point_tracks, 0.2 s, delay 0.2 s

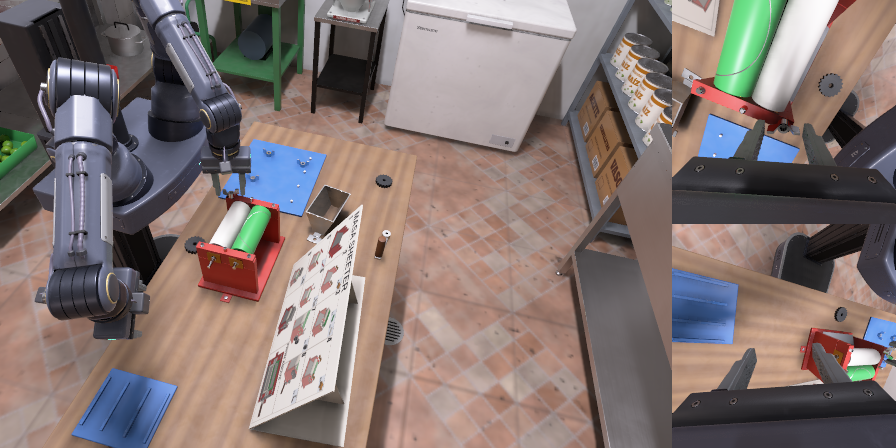R -365 159 804, -11 30 95, -3 -95 30, 72. L -265 -86 1102, -8 67 73, -99 2 -14, 49. Base. Camera 933, 8 -67 -73
0: (111.1, 301.0, 0.691)
1: (133.1, 335.5, 0.791)
2: (138.3, 284.4, 0.818)
10: (224.6, 150.7, 1.014)
11: (215.4, 188.9, 1.098)
12: (243.4, 188.5, 1.107)
base: (0.000, 0.000, 0.000)

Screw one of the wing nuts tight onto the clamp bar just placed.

0: (111.1, 301.0, 0.691)
1: (133.0, 335.5, 0.791)
2: (138.3, 284.4, 0.818)
10: (224.5, 150.8, 1.014)
11: (219.5, 188.9, 1.099)
12: (239.0, 188.6, 1.106)
